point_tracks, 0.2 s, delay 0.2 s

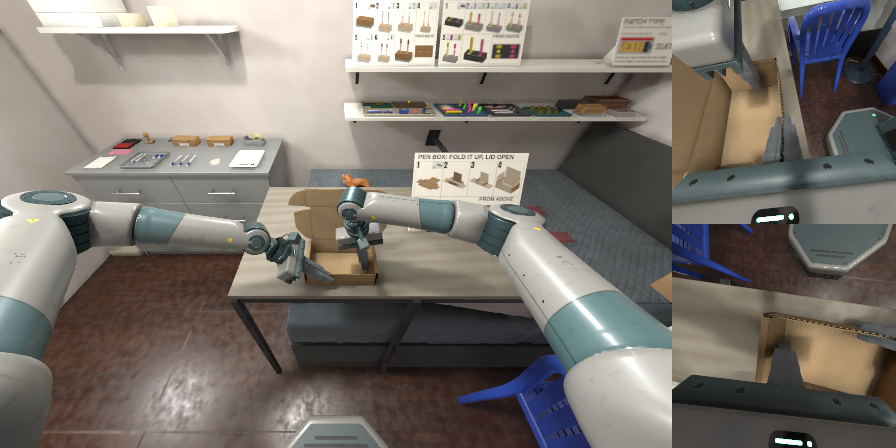R 95 136 739, 20 72 67, -98 15 14, 0. L -23 167 694, 71 51 49, -1 70 -72, 2. Base. Head 0 43. Camera 639, 0 -73 -68
0: (359.1, 239.9, 0.659)
1: (366.9, 263.7, 0.738)
2: (360.9, 264.5, 0.741)
10: (296.9, 260.3, 0.635)
11: (327.4, 280.1, 0.686)
12: (327.6, 273.9, 0.702)
base: (0.000, 0.000, 0.000)
head: (0.001, 0.749)

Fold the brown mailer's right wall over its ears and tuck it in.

0: (364.0, 239.1, 0.658)
1: (371.6, 263.0, 0.736)
2: (365.5, 263.8, 0.739)
10: (296.3, 261.1, 0.636)
11: (326.8, 280.6, 0.688)
12: (327.0, 275.0, 0.702)
head: (0.000, 0.750)
